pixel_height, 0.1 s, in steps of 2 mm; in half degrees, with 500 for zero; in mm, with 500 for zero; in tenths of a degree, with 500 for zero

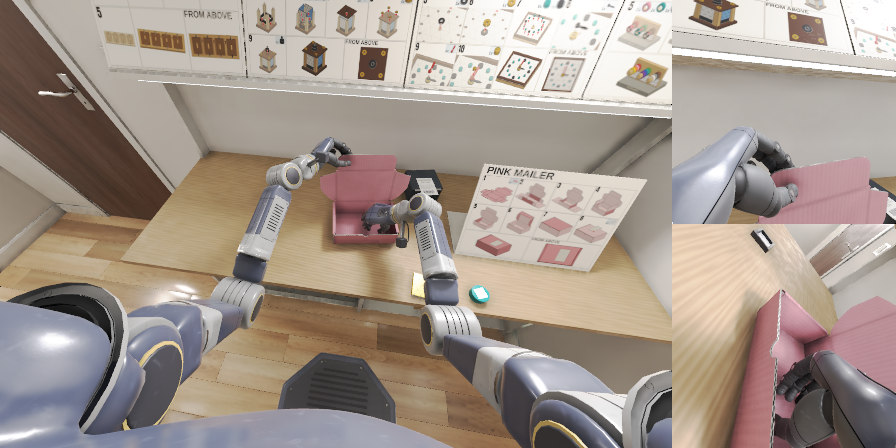R 138 673 475, 6 97 23, -93 -3 36, 23, tips 15 27 124, 21 66 125, 4 66 125, -13 66 122, -27 69 109. L 34 451 582, 74 61 30, 2 42 -91, 6, tips 15 -35 125, 24 -59 126, 6 -54 126, -10 -40 66, -21 -39 60. Base. Camera 1472, 0 81 59, 100 0 0

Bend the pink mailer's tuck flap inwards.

R373230395499500499501t502500500i501503500m500500500l500500500 L346158510500500500494t500495500i500506500m500503500r500500500l500500500
